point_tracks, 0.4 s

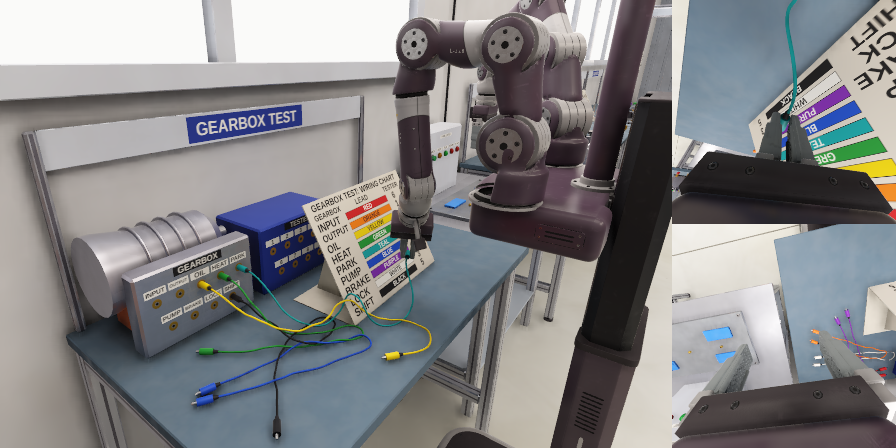R 483 -270 1387, 0 93 36, -63 28 -73, 94. L 180 69 1048, 4 68 73, -99 -8 13, 13. Base. Camera 1431, 0 -93 -36
0: (485.1, 104.3, 1.344)
1: (486.7, 139.3, 1.429)
2: (473.9, 144.3, 1.346)
10: (411.5, 217.6, 0.960)
11: (400.3, 249.9, 1.050)
12: (413.4, 251.1, 1.046)
base: (0.000, 0.000, 0.000)

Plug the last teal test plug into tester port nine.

0: (485.1, 104.2, 1.343)
1: (486.7, 139.2, 1.428)
2: (473.9, 144.3, 1.345)
10: (391.2, 214.6, 0.879)
11: (379.4, 251.3, 0.965)
12: (388.1, 251.3, 0.966)
